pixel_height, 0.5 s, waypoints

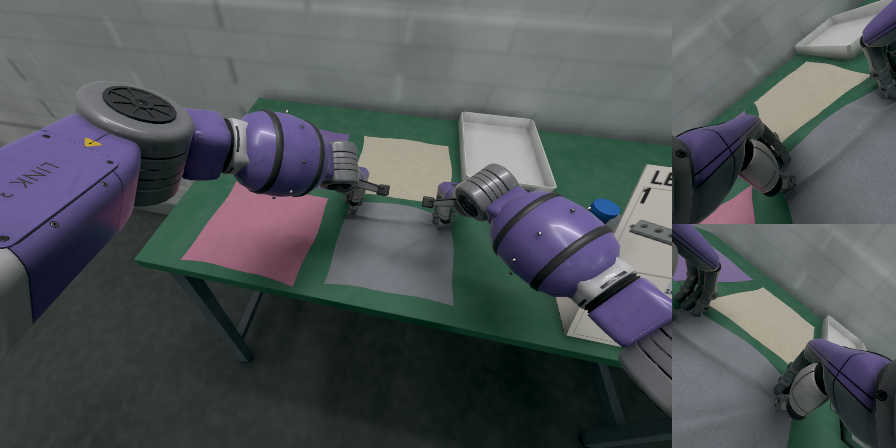R 233 524 447, 0 100 1, 14 -1 99, 1, tips 14 37 123, 21 51 126, 3 54 126, -14 57 123. L 47 523 496, 0 100 0, -28 0 -96, 15, tips 15 -33 124, 21 -64 126, 3 -62 125, -13 -61 122. Base. Head 12 50. Camera 540, 0 77 64, 100 0 0

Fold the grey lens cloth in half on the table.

R440228030499502500570t501467501i499538500m501536499r501533498 L352213029501498500556t500529500i500474500m501473500r500471500 B500500500
